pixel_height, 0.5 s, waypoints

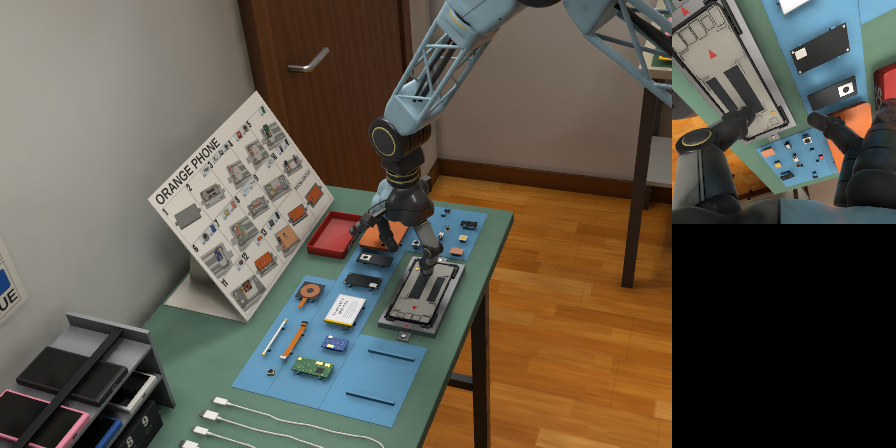R 22 985 1231, -2 100 1, -63 -2 78, 70, tips 0 -51 176, 30 123 159, 0 42 172, -30 124 157. Camera 1034, -7 59 81, 99 12 0

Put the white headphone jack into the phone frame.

R431229048494591498464t500519482i500502498m500480488r500500500
